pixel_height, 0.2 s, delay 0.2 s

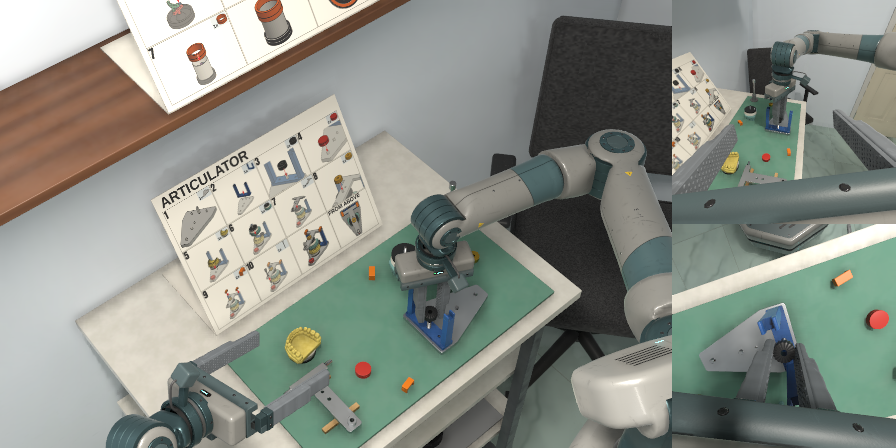R 145 1443 979, 1 100 0, -97 1 -23, 27. L -95 1174 716, 65 33 68, 75 -23 -62, 128. Camera 1522, -1 77 64, 100 2 0

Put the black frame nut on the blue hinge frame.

R429314071500500500487 L284359348500500500500
